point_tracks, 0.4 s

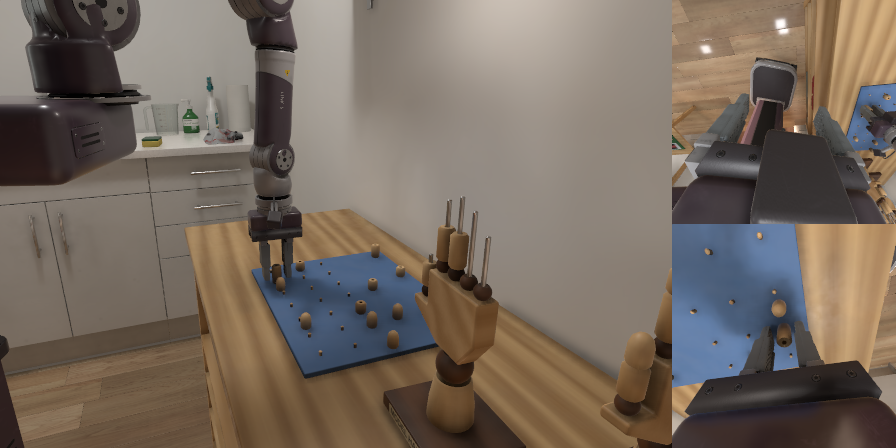R -116 92 878, 0 95 30, -95 9 -31, 31. L -470 -156 863, 0 95 31, 100 -3 7, 94. Base. Camera 394, 0 -95 -31
0: (273.4, 211.2, 0.842)
1: (288.6, 268.4, 0.886)
2: (262.9, 271.7, 0.871)
10: (79.9, 76.4, 0.826)
11: (121.6, 141.6, 0.867)
12: (60.2, 142.3, 0.859)
base: (0.000, 0.000, 0.000)

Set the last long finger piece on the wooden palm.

0: (273.2, 212.8, 0.843)
1: (280.8, 270.8, 0.882)
2: (270.7, 272.2, 0.876)
10: (79.5, 76.3, 0.825)
11: (121.3, 141.5, 0.867)
12: (59.9, 142.4, 0.859)
base: (0.000, 0.000, 0.001)
